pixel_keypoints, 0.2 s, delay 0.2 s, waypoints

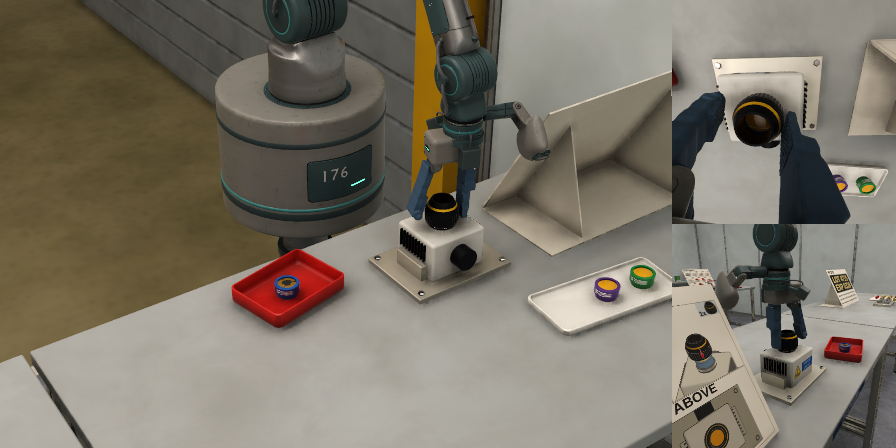R 208 -28 1833, 1 84 54, 96 -15 22, 69. Base. Camera 1082, -1 -84 -54

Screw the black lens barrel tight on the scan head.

R623381502597480500641466504 B500500500
